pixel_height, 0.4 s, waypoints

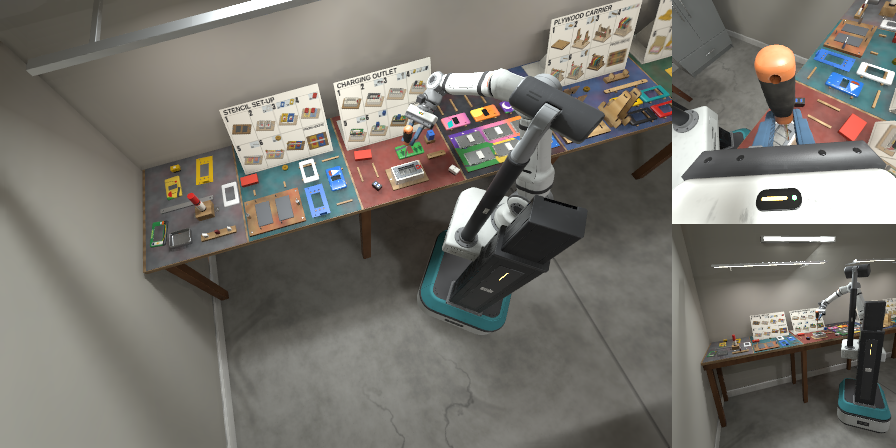R 184 1032 842, -49 60 -63, -79 0 62, 25. Base. Camera 1226, -8 90 43, 100 9 0

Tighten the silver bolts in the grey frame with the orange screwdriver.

R400151165492480506475 B500500500
